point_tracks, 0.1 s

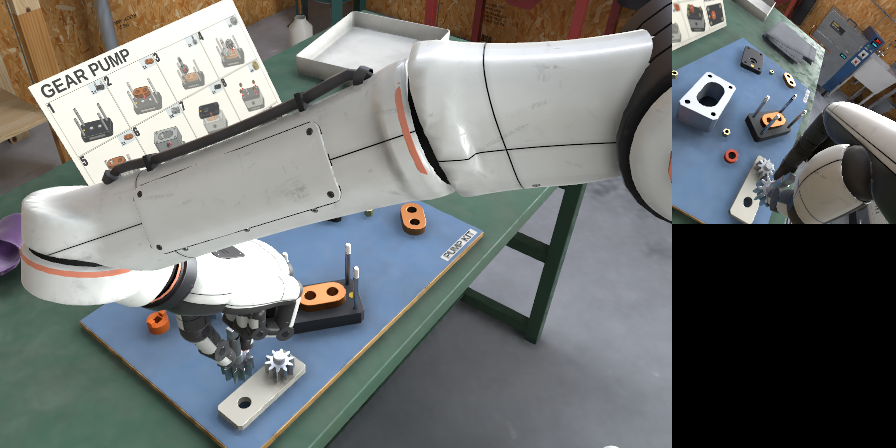R -113 135 731, 0 77 64, 65 -49 58, 0, tips 21 50 176, 23 80 178, 9 63 89, -14 60 80, -31 60 72. Base. Camera 708, 0 -77 -64
0: (222.7, 266.1, 0.654)
1: (228.5, 348.5, 0.725)
2: (241.5, 337.8, 0.737)
3: (0.021, 0.050, 0.176)
4: (0.023, 0.080, 0.178)
5: (0.009, 0.063, 0.089)
6: (-0.014, 0.060, 0.080)
7: (-0.031, 0.060, 0.072)
base: (0.000, 0.000, 0.000)

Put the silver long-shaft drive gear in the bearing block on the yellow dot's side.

0: (234.4, 225.3, 0.643)
1: (238.9, 312.7, 0.715)
2: (252.6, 302.9, 0.726)
3: (0.024, 0.066, 0.171)
4: (0.026, 0.063, 0.172)
6: (-0.015, 0.061, 0.079)
